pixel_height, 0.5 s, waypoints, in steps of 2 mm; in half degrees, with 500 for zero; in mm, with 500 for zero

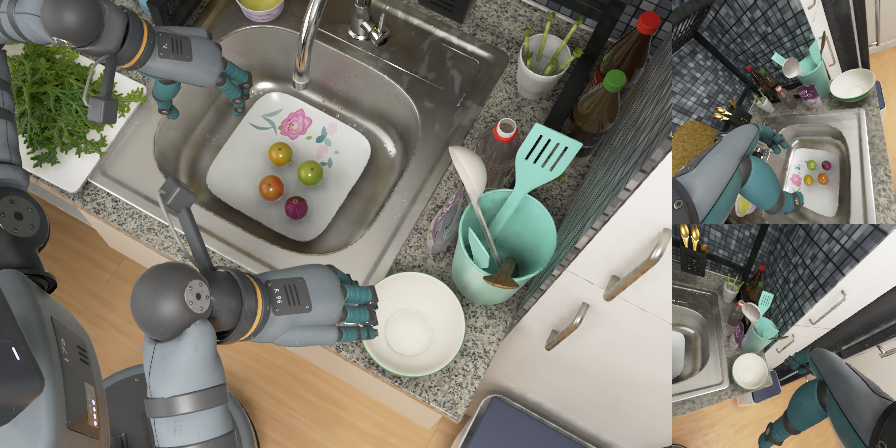R -36 804 203, 0 100 0, 97 0 26, 96, tips 15 -12 123, 21 106 124, 4 106 125, -13 107 122, -28 104 102. L -171 893 490, 0 100 0, -99 0 -15, 65, tips 15 -7 124, 24 -87 126, 6 -86 125, -10 -40 66, -22 -39 60. Camera 2018, -1 94 35, 100 1 0

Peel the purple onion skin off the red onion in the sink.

R304311607500500500500 L225131533501511500490t500495500i500504500m500503500r500499500l500500500
